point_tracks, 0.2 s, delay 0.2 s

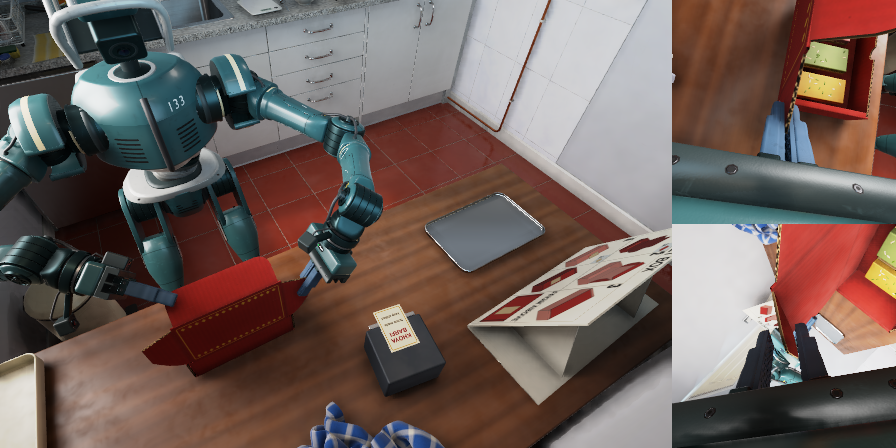R -275 123 626, 92 32 21, -28 17 95, 24. L -64 123 733, -51 75 43, -48 -66 58, 2. Base. Camera 1637, 1 -66 -75
0: (91.7, 276.2, 0.601)
1: (166.6, 297.7, 0.605)
2: (170.4, 297.4, 0.647)
10: (333.4, 241.7, 0.682)
11: (299.5, 282.5, 0.740)
12: (304.4, 291.2, 0.727)
base: (0.000, 0.000, 0.000)

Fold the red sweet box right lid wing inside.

0: (63.5, 274.3, 0.584)
1: (141.5, 298.6, 0.594)
2: (146.0, 296.5, 0.635)
10: (333.5, 241.7, 0.682)
11: (299.6, 282.8, 0.739)
12: (304.0, 290.6, 0.727)
